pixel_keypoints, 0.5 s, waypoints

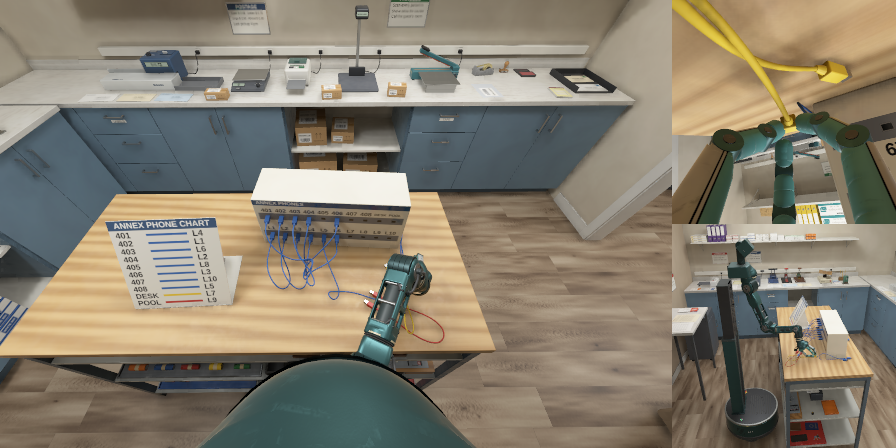R 245 139 863, 19 -12 97, -54 -84 0, 13, tips 0 -8 153, 18 11 154, -14 8 152. Base. Head 0 50. Camera 807, 0 -64 -77

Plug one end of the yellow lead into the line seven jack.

R565566453561552462556544461t500509496i484490492m500500500 B500500500
